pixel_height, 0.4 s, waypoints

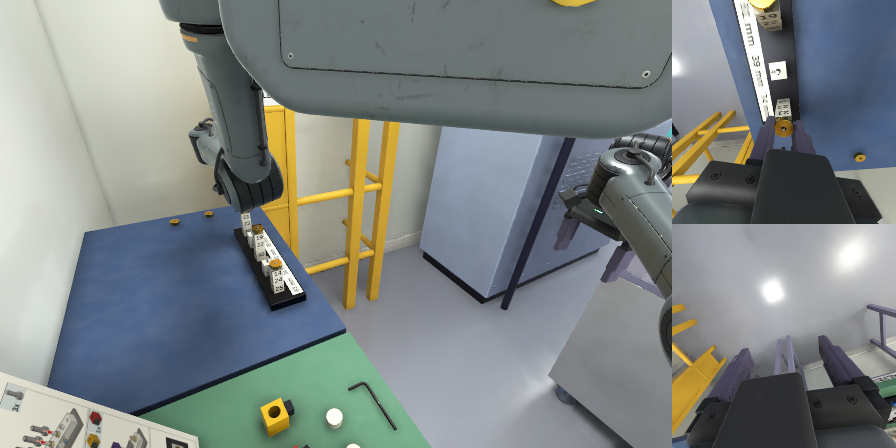R 498 360 518, 0 100 0, 27 0 -96, 94. L -247 425 826, 0 100 0, -98 0 -17, 27. Base. Camera 538, 2 50 87, 100 -3 0

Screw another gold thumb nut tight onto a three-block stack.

R584258178 L243205113500501500515 B500500500
